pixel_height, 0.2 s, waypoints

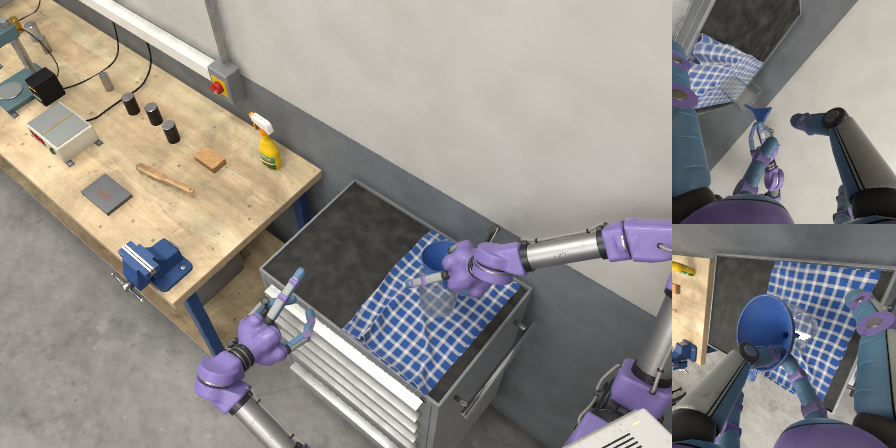R 193 1395 847, -23 86 45, 21 49 -84, 0, tips 0 -10 178, 115 0 177, 0 7 177, -116 0 177. L -189 1335 730, 61 25 75, -76 -7 64, 34, tips 0 27 179, 146 0 157, 0 -27 178, -146 0 157. Camera 1640, -6 81 59, 100 7 0

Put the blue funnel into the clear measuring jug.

R451276227496501498500t500512491i500500500m500484490r499500500 L298307304501500500501t500501499i500500500m500500500r500500500
